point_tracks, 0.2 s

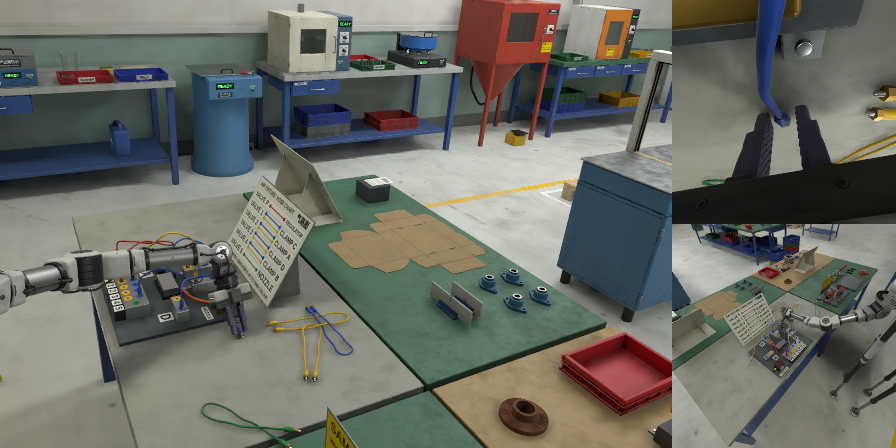R -275 298 1643, 26 96 0, 80 -22 56, 22. Base. Camera 1003, 5 -90 -43
0: (227.3, 287.1, 1.644)
1: (231.7, 330.3, 1.632)
2: (245.0, 325.5, 1.655)
base: (0.000, 0.000, 0.000)

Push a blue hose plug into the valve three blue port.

0: (227.1, 287.6, 1.643)
1: (231.5, 330.8, 1.631)
2: (244.9, 326.0, 1.655)
